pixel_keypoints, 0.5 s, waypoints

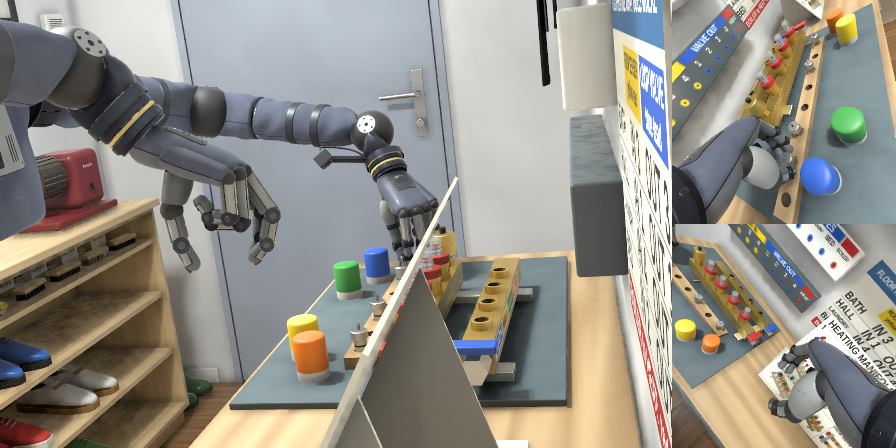R -110 28 820, 14 97 21, 99 -15 5, 46, tips 15 16 124, 24 77 125, 6 77 125, -10 40 66, -21 39 59. L 114 53 1346, 14 97 21, -39 -14 91, 15, tips 15 -30 124, 24 -60 125, 6 -60 125, -10 -40 65, -22 -39 59. Base. Camera 399, -14 -97 -21

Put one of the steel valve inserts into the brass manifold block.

R366360500356548500419535500t500500500i500500500m500499500l500500500 L561432499567540494572544504t501489497i499505499m500506498r500500494l501499495 B500500500
